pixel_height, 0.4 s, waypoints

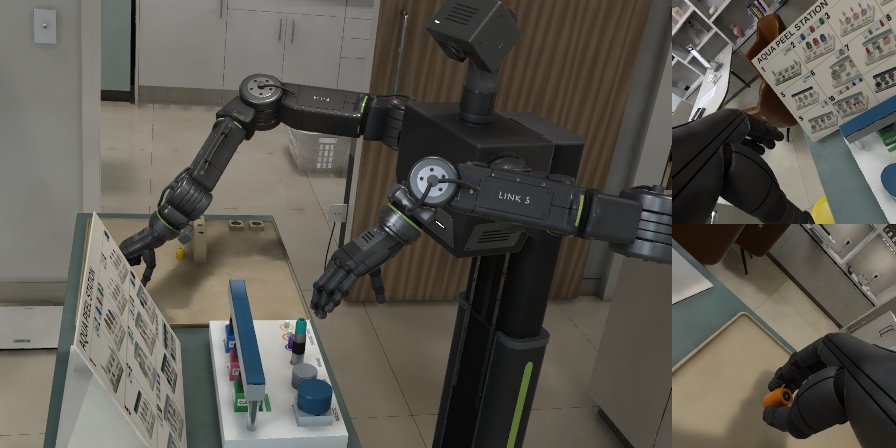R -309 782 1447, 0 100 0, -98 0 -21, 12, tips 13 26 104, 20 50 106, 5 52 105, -8 35 50, -18 34 45. L 79 547 1017, 0 100 0, 91 0 41, 81, tips 13 10 103, 18 -89 104, 3 -90 105, -11 -90 102, -24 -88 86. Base. Camera 836, 4 39 92, 99 -11 0

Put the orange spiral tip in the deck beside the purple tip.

R192278064500498499488t501508498i499496498m500497499r500501498l500500498 L348300290500500500500 B500500500
